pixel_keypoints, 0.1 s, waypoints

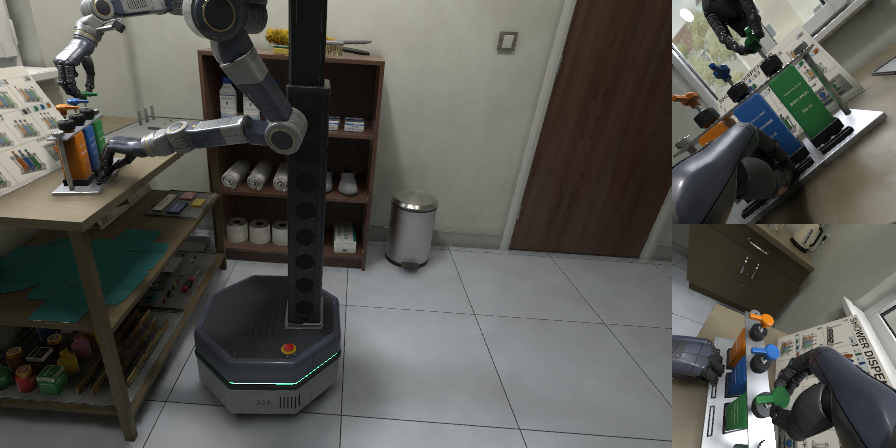R -701 -364 1136, -3 89 45, -38 40 -83, 18, tips 15 31 123, 24 64 125, 6 64 124, -10 43 56, -21 41 51. L -632 -157 1160, -62 70 35, 78 55 28, 0, tips 14 -49 123, 21 -55 126, 3 -51 126, -13 -47 122, -28 -49 109. Base. Camera 1199, 5 -89 -45

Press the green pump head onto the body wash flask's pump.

R237235501252305496245306507t503531487i498484495m499486494r500500500l500499500 L295370501282424502272415500t501499499i499505499m500503499r500500500l500500500 B500500500
